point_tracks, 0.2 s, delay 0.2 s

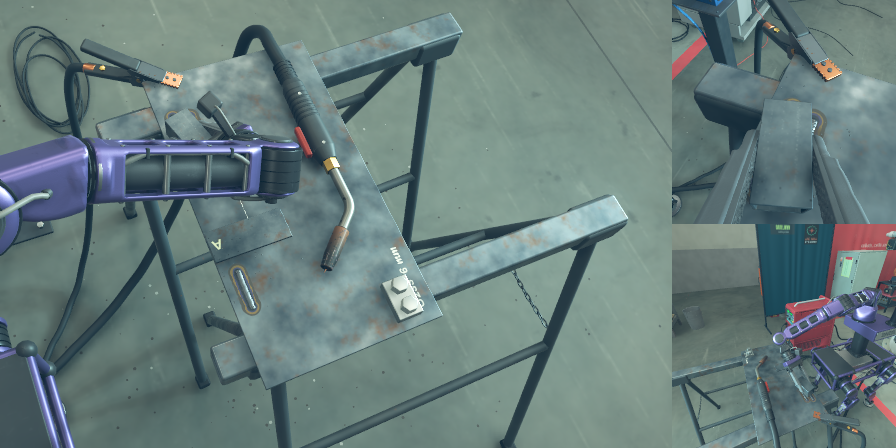R -222 -135 1054, -59 -26 76, 74 -55 39, 40. Camera 1754, 15 -41 -90
0: (226.4, 148.6, 0.963)
1: (172.7, 144.5, 1.042)
2: (205.0, 124.7, 1.066)

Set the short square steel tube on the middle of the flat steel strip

0: (225.5, 145.7, 0.940)
1: (176.1, 137.6, 1.025)
2: (204.6, 122.3, 1.043)
